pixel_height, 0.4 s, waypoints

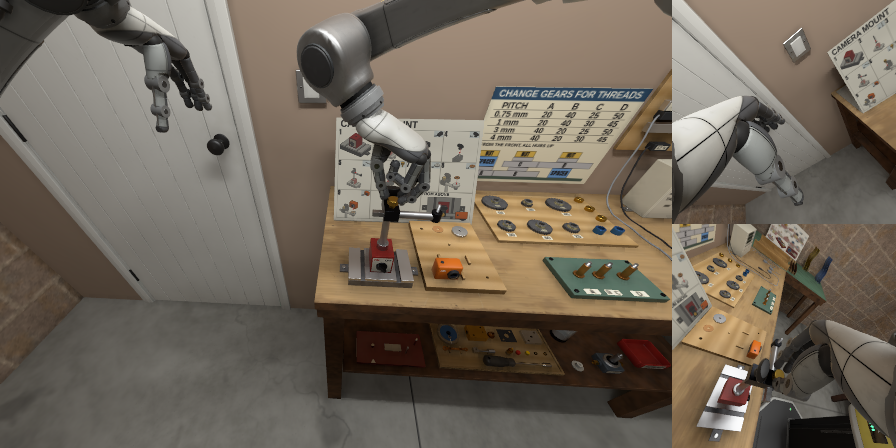R 105 247 380, 0 100 0, 96 -1 -29, 14, tips 16 35 134, 26 63 135, 7 66 135, -11 46 60. L -262 131 460, 0 100 0, -5 0 -100, 104, tips 9 10 133, 25 -112 135, 7 -113 135, -11 -113 131. Base. Camera 485, 0 64 77, 100 0 0

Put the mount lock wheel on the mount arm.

R395181262500500501509t499496500i500506500m500504500r500499506 L185111353500500500500 B500500500
